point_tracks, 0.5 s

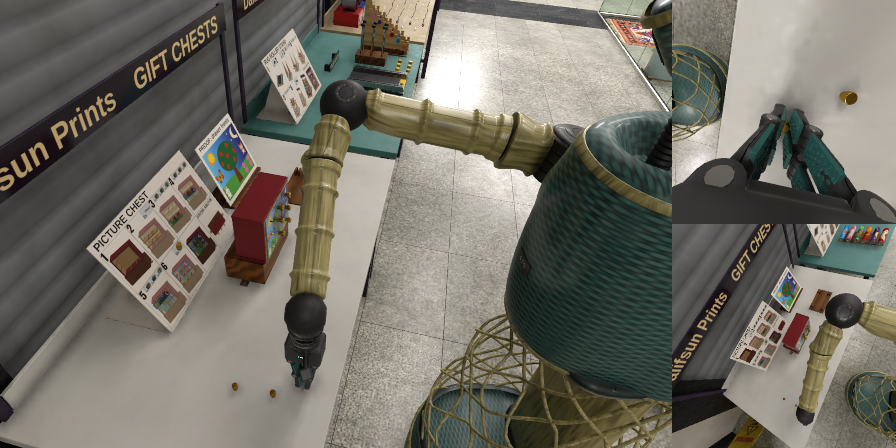R -72 353 1051, -5 75 66, -97 -19 14, 9. Base. Camera 987, 5 -75 -66
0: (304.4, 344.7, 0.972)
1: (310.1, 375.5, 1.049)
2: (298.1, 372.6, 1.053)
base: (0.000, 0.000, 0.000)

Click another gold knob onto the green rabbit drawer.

0: (309.2, 322.2, 0.991)
1: (306.6, 352.6, 1.070)
2: (298.5, 350.1, 1.071)
